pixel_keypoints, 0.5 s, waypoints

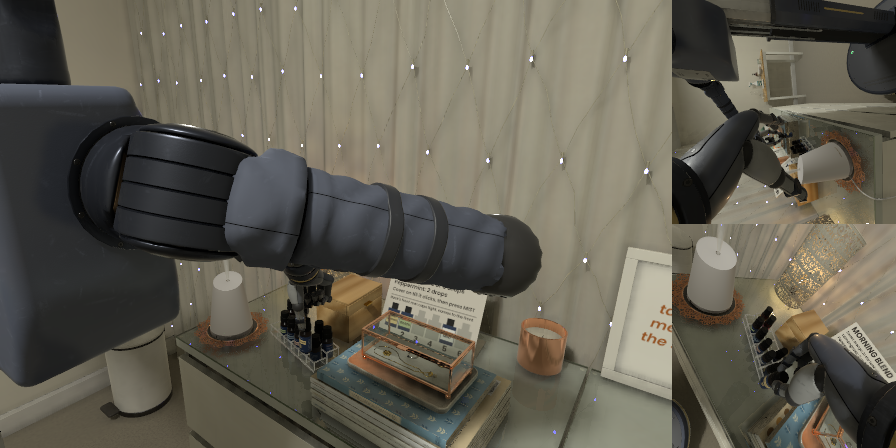R -63 187 817, 0 96 29, 16 -28 95, 6, tips 15 30 124, 17 59 125, 6 44 67, -9 40 59, -21 40 54. L -404 82 944, 74 59 31, -20 -25 95, 96, tips 15 12 123, 23 -106 124, 6 -106 125, -9 -40 66, -21 -39 59. Base. Camera 545, -1 -96 -28

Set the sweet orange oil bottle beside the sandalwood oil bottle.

R446507610447587609450582600t503517495i502484494m500501496r499501498l500502497 L275506500327541500317566500t500500500i500500500m500501500r500500499l500500500 B500500500
